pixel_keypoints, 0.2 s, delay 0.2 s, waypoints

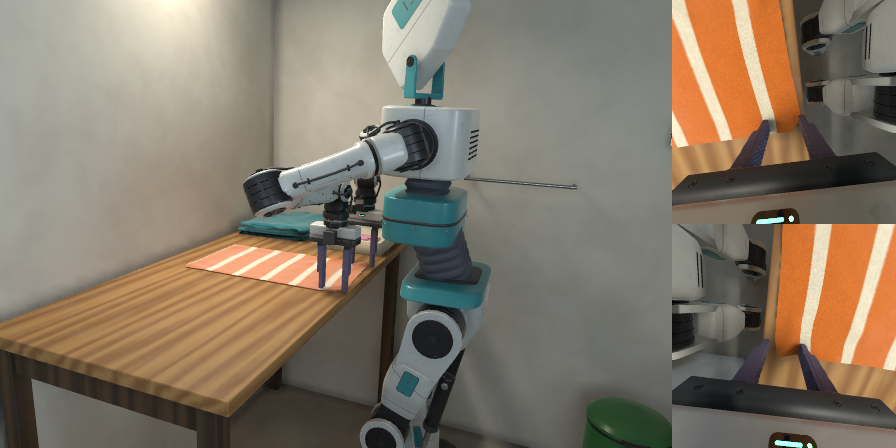R 80 116 1576, -4 97 23, -93 -12 36, 54. L -7 164 1362, -4 97 23, 93 12 -36, 54. Base. Camera 1290, 4 -97 -23

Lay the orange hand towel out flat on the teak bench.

R526486497535545496513540496 L496511495508579496482573496 B500500500
